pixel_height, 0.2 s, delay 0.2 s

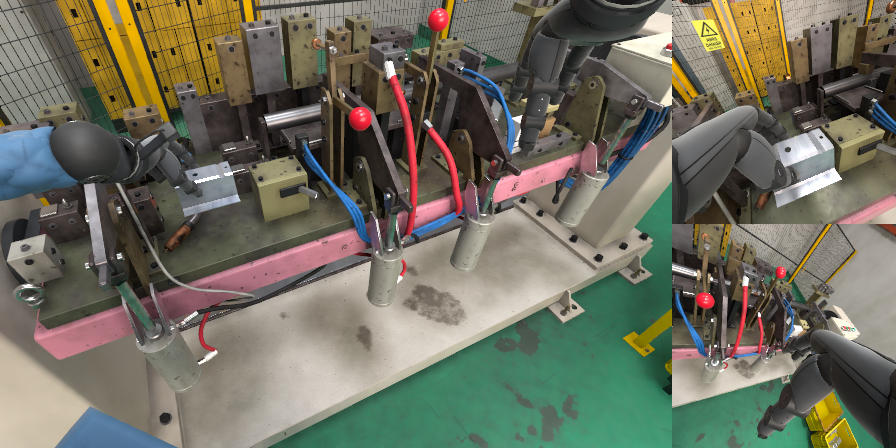R 222 195 386, 0 100 0, 34 0 94, 96, tips 17 -13 122, 29 106 124, 6 107 125, -18 107 121. L -258 388 516, 36 89 27, 42 11 -90, 41, tips 16 -19 124, 26 -76 124, 6 -76 124, -13 -42 57. Camera 553, 0 70 72, 100 0 0

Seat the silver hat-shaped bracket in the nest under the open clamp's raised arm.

R527112358500500500500 L202162175500500500485t505461486i498520495m500522493r500501500
